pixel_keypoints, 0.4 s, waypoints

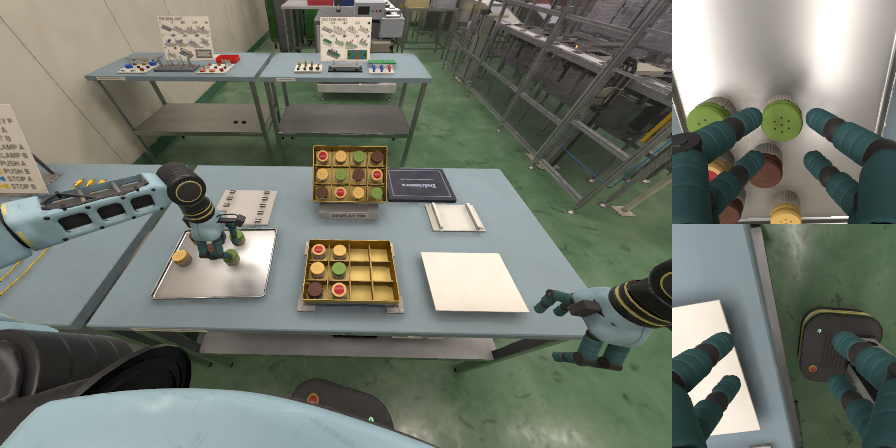R 425 205 424, 0 64 77, -17 75 -63, 70, tips 19 -43 131, 19 43 131, -19 43 131, -19 -43 131. L -300 64 605, 0 64 77, -2 77 -64, 30, tips 18 23 131, 19 -23 131, -19 -23 131, -19 24 131. Base. Head 15 50. Camera 1429, 0 -64 -77

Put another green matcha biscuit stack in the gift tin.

R784627501713627497733697505t500500499i500500500m500500500r500500500 L368490502386544506391525497t500500500i500500500m500500500r500499500 B500500500
